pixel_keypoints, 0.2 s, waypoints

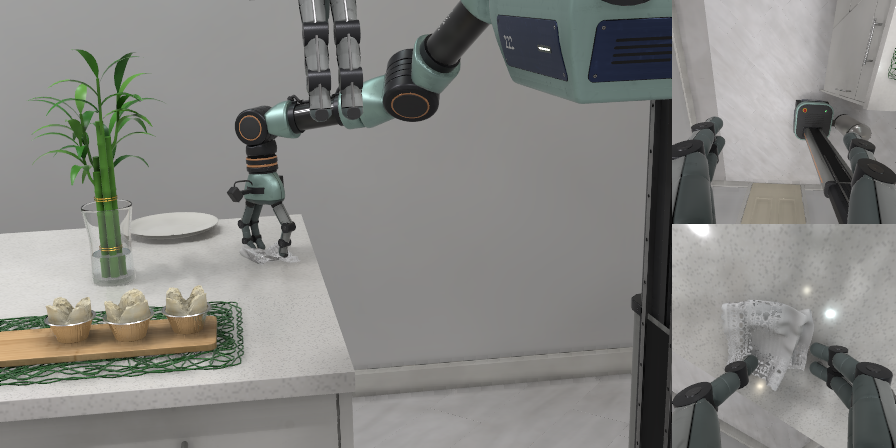R -127 44 1777, 7 97 21, -74 -9 67, 56, tips 0 -37 145, 12 36 146, -12 36 146. L -9 -107 737, 4 97 25, -12 -24 96, 126, tips 0 75 145, 12 -74 147, -12 -74 147. Camera 1415, -4 -97 -25

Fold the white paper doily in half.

R428442499445537501421531499t500504500i500497500m500497500 L481103500479286500498314500
